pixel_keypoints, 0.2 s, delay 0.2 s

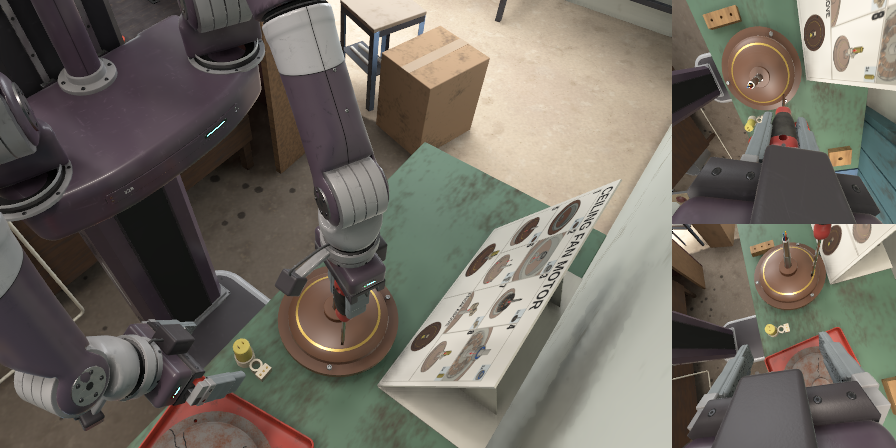R -173 179 691, 39 15 91, 73 54 -41, 94. L 16 100 709, 0 60 80, 48 70 -53, 33. Base. Camera 865, 0 -60 -80

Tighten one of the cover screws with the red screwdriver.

L496554499511631512482617485 B500500500
